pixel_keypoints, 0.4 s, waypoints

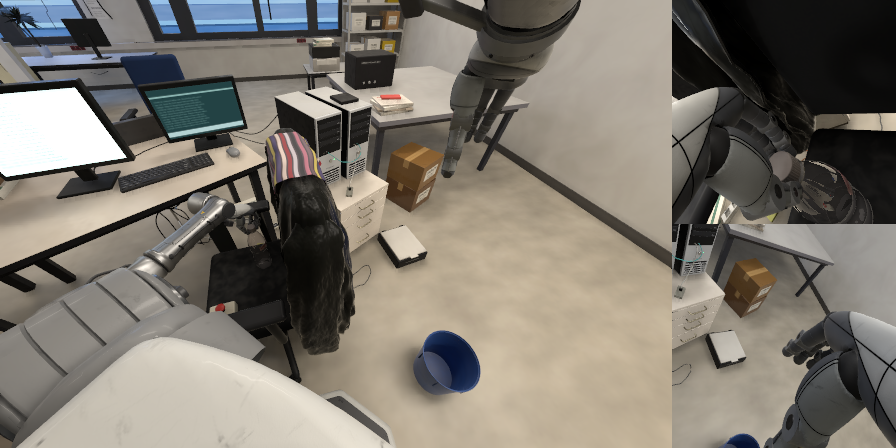R 176 -114 336, 0 70 72, 53 -61 59, 104, tips 9 -10 133, 25 112 135, 7 113 135, -11 113 131. L -349 20 924, 0 69 72, -52 62 -59, 24, tips 15 -32 134, 25 -71 135, 6 -72 135, -11 -66 131. Camera 1397, 0 -70 -72

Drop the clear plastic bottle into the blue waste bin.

R652289585598443560618398557 L398462465408501469413494460t501483495i499511497m500506498r500500500
